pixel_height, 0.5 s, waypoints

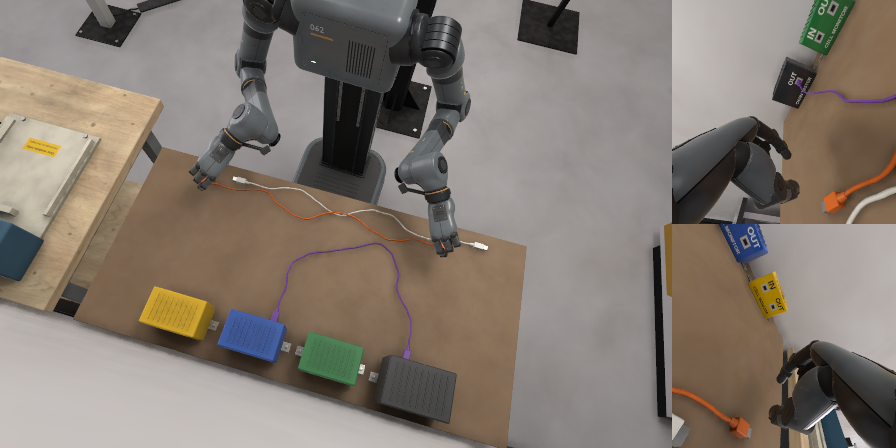R -321 1002 526, -59 81 -1, -35 -26 -90, 18, tips 16 22 123, 26 69 125, 6 44 75, -13 40 67. L 351 1000 339, 50 81 -31, 13 29 95, 17, tips 17 -23 124, 26 -69 125, 6 -44 75, -13 -40 66. Base. Camera 1085, 5 93 37, 100 -5 0

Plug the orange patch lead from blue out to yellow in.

R197168074500515499499t500500500i500500500m500500500r500500500 L448236075502485500500t500500500i500500500m500500500r500500500 B500500500
